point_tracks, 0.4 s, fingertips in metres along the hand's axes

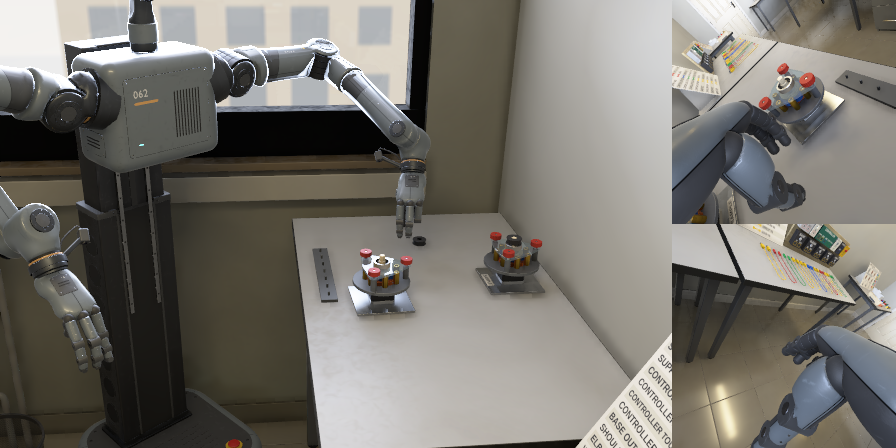R -440 210 1316, -1 92 40, 71 29 -64, 96, tips 17 -13 122, 29 106 123, 6 107 125, -18 107 121. L 171 7 1894, -1 92 39, 7 -39 92, 50, tips 17 -14 124, 27 -80 124, 6 -80 124, -13 -40 67. Base. Camera 883, 1 -92 -40
0: (75.2, 282.4, 1.268)
1: (67.9, 330.3, 1.353)
2: (100.5, 356.5, 1.278)
3 thumb: (0.017, -0.013, 0.122)
4 index: (0.029, 0.106, 0.123)
5 middle: (0.006, 0.107, 0.125)
6 ring: (-0.018, 0.107, 0.121)
10: (405.2, 181.1, 1.847)
11: (402.5, 220.6, 1.926)
12: (402.9, 231.5, 1.862)
13 thumb: (0.017, -0.014, 0.124)
14 index: (0.027, -0.080, 0.124)
15 middle: (0.006, -0.080, 0.124)
16 ring: (-0.013, -0.040, 0.067)
base: (0.000, 0.000, 0.000)

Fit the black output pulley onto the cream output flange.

0: (75.2, 282.4, 1.268)
1: (67.9, 330.2, 1.353)
2: (100.5, 356.4, 1.279)
4 index: (0.029, 0.106, 0.124)
10: (415.2, 180.3, 1.939)
11: (412.5, 217.8, 2.019)
12: (412.7, 228.3, 1.955)
13 thumb: (0.017, -0.014, 0.123)
